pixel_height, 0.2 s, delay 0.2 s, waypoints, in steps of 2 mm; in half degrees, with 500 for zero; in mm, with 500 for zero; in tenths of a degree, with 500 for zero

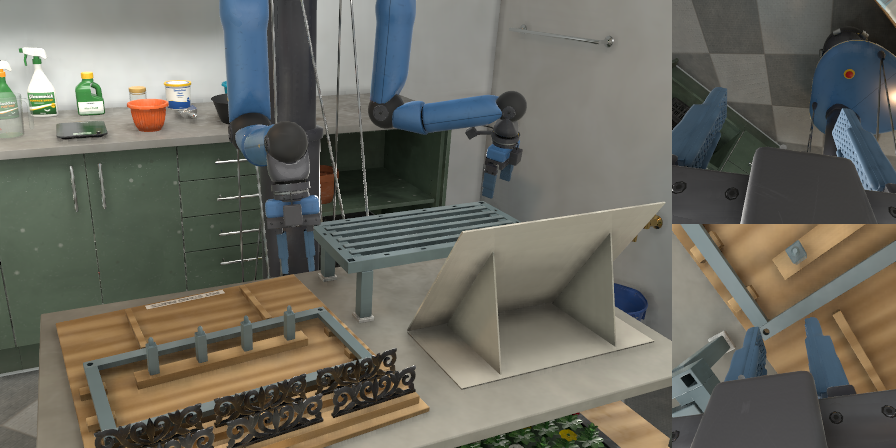R -60 507 1074, 10 97 -24, -99 9 -7, 36. L 434 523 1627, 1 97 25, -60 21 -77, 94. Base. Camera 1492, 1 37 93, 100 -2 0

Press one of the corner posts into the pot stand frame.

R286290479487458506500 B500500500
